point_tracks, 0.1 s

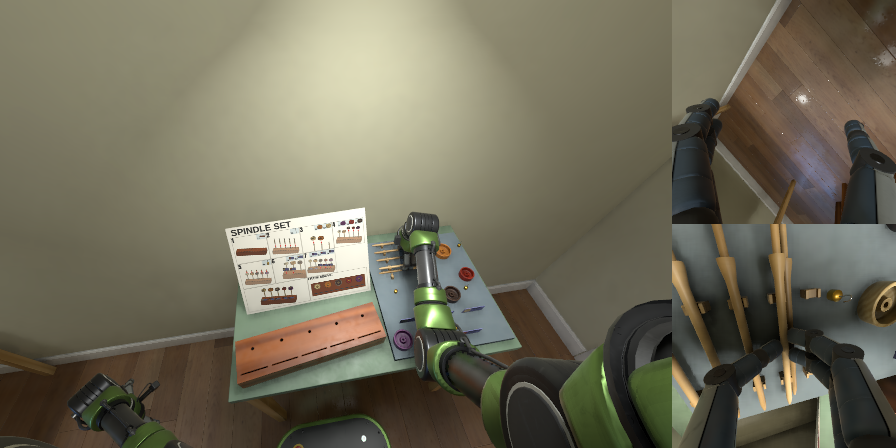R 244 143 958, 3 81 59, 16 58 -80, 3, tips 0 -10 144, 12 11 146, -12 11 146. L -595 550 815, -33 41 85, 67 74 -9, 126, tips 0 75 145, 12 -74 147, -12 -74 147. Base. Head -9 49. Camera 1657, 0 -66 -75
0: (407.3, 236.9, 0.887)
1: (401.8, 260.7, 0.967)
2: (404.2, 265.3, 0.948)
3: (0.000, -0.010, 0.144)
4: (0.012, 0.011, 0.146)
5: (-0.012, 0.011, 0.146)
10: (127.0, 410.5, 0.713)
11: (154.5, 422.4, 0.809)
12: (125.6, 384.3, 0.822)
13: (0.000, 0.075, 0.145)
14: (0.012, -0.074, 0.147)
15: (-0.012, -0.074, 0.147)
base: (0.000, 0.000, 0.000)
head: (-0.152, 0.850)

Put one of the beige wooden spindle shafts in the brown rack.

0: (407.4, 236.4, 0.884)
1: (402.0, 260.6, 0.963)
2: (404.1, 264.4, 0.947)
3: (0.000, -0.002, 0.141)
4: (0.012, 0.005, 0.143)
5: (-0.012, 0.005, 0.144)
10: (127.0, 410.7, 0.713)
11: (154.5, 422.5, 0.808)
12: (125.5, 384.4, 0.821)
